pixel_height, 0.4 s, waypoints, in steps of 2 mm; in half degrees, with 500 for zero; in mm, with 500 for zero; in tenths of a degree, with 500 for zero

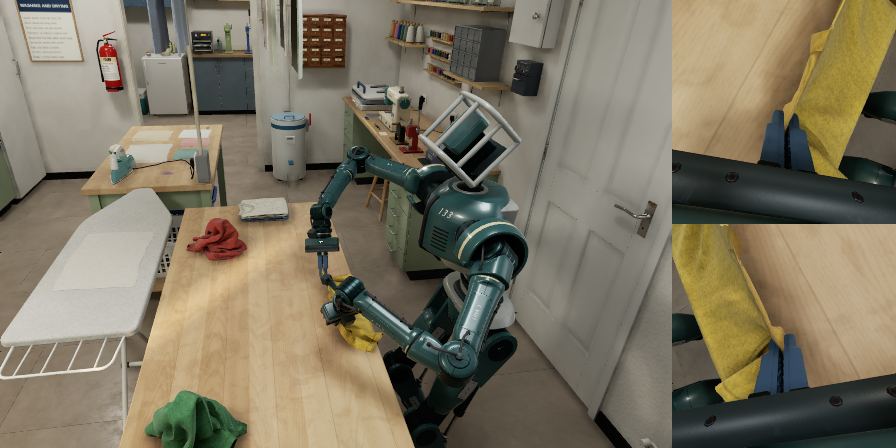R -22 853 1298, 6 85 -52, -99 12 9, 2. L 26 851 1050, -13 85 50, 90 -12 42, 2. Base. Camera 1790, 1 46 89, 100 -2 0

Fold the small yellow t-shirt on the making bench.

R309274466497508498498 L321322467504492499499 B500500500
